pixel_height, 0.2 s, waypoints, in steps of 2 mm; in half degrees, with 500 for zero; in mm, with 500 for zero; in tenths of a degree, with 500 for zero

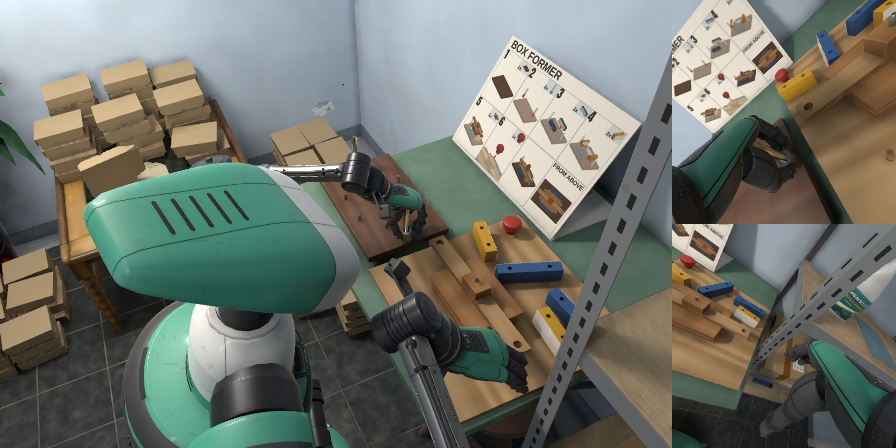R 137 738 408, 0 100 0, 98 0 20, 96, tips 15 -12 123, 21 106 124, 4 106 125, -13 107 122, -28 104 102. L 86 899 857, -1 100 0, -94 -1 -35, 16, tips 16 -32 124, 24 -61 125, 6 -63 125, -10 -40 60, -21 -40 54. Base. Camera 1743, -6 71 70, 100 8 0

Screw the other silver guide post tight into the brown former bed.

R470375503500500500500i500500500r500500500 L405230421500559500485t501483494i497511496m500511496r500499498l500499498 B500500500
